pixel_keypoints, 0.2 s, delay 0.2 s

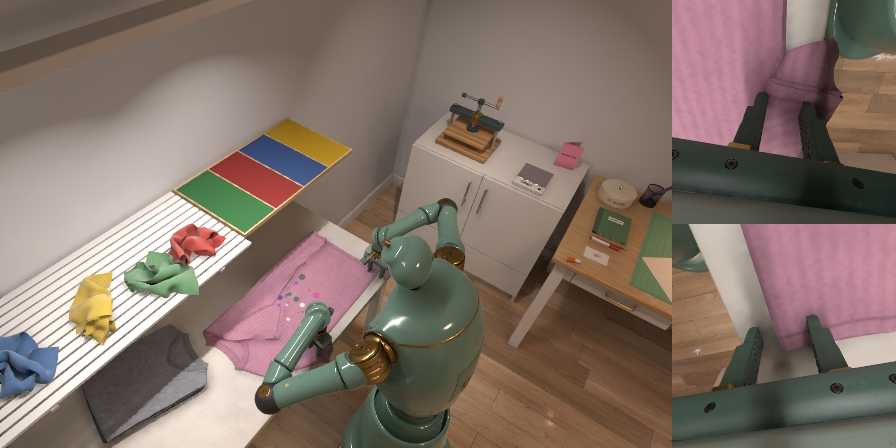R 163 199 1958, -7 71 70, -81 -45 37, 45. L -75 442 1683, -8 71 71, 70 54 -47, 32. Base. Camera 2302, 8 -71 -70

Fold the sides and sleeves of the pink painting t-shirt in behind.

R541542502 L480658502 B500500500
